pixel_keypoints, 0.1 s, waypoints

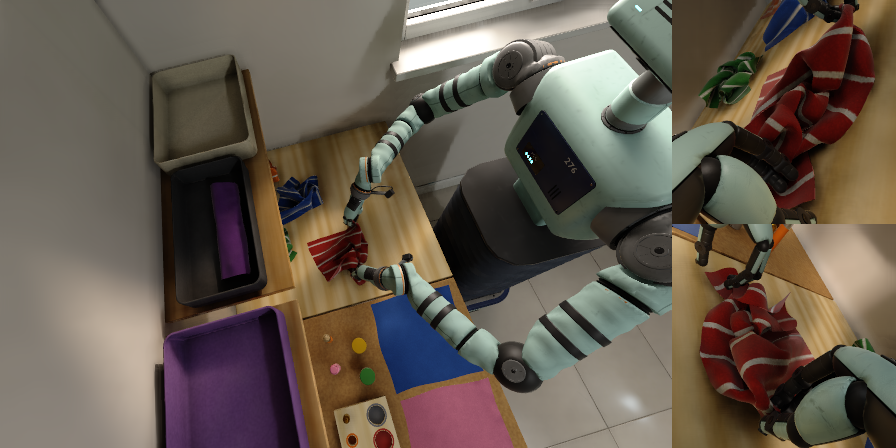R 57 -9 996, 6 40 92, -66 71 -26, 0, tips 15 34 105, 18 49 105, 5 42 107. L 96 168 943, 7 39 92, 94 29 -20, 27, tips 13 -19 105, 18 -59 106, 3 -58 106. Base. Camera 955, -7 -40 -92

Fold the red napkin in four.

R516470499519489501513500498t500514495i500494498m499493496 L529562501537578503519576499t500501500i499498500m500497500 B500500500
